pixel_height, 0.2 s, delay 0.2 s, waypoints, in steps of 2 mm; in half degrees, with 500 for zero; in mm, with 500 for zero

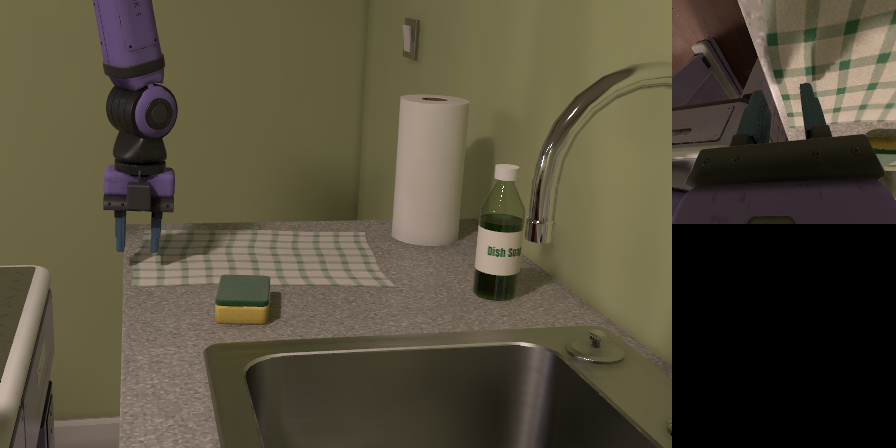R -265 384 1199, -5 100 -1, 98 5 19, 35. Camera 1334, 1 28 96, 100 -5 0

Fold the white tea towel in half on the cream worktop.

R136256462
